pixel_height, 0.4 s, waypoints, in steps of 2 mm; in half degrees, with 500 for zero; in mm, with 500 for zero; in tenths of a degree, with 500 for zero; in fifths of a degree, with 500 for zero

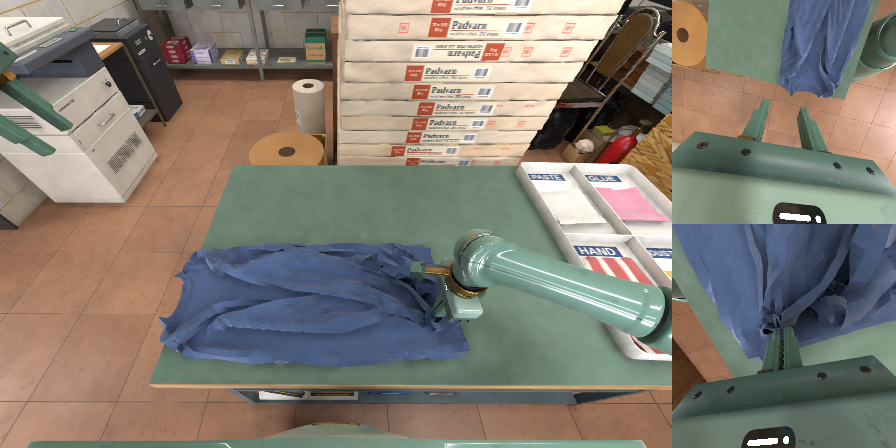R 226 576 240, -5 100 0, 0 0 100, 3. L -405 216 346, 28 95 17, 0 17 -98, 40. Base. Head 0 50. Camera 1445, 0 77 64, 100 0 0

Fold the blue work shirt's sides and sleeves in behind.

R428315434500500500497 B500500500
